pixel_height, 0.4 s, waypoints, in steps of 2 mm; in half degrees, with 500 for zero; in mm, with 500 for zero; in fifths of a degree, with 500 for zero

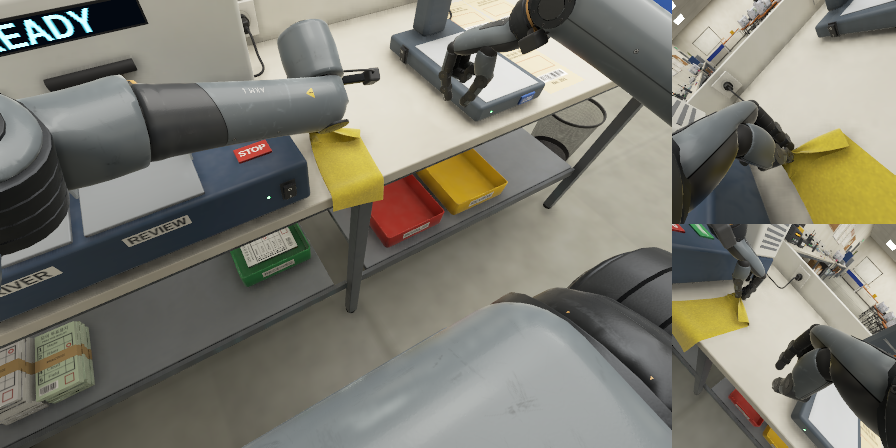R 216 356 518, 0 100 -1, -68 1 73, 4, tips 17 32 124, 25 61 125, 6 44 75, -13 40 67. L -35 430 534, 1 100 1, 18 1 -98, 0, tips 16 -38 124, 24 -52 125, 6 -49 124, -14 -43 56. Head -28 56. Camera 1273, 0 83 56, 100 0 0

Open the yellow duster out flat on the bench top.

R457093458500500500501t500499500i500500500m500500500r500500499 L318078472503502501501t503477491i499515494m500508496r500500500 E501500
